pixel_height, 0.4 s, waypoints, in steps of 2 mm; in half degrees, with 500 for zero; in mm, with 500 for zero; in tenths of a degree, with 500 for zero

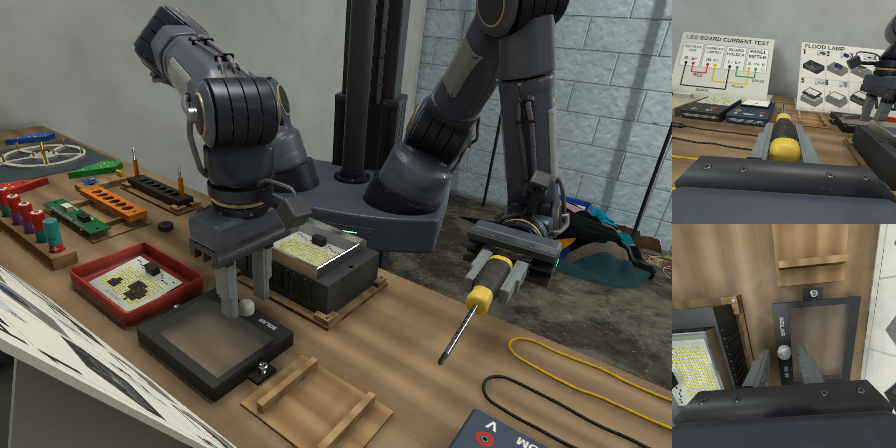R -95 322 455, 0 100 0, -62 0 -79, 39. L 193 287 445, -56 6 -83, -83 0 56, 29. Base. Camera 1163, 2 43 90, 100 -5 0

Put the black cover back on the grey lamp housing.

R245301417500500500500 L487285438500500500471 B500500500
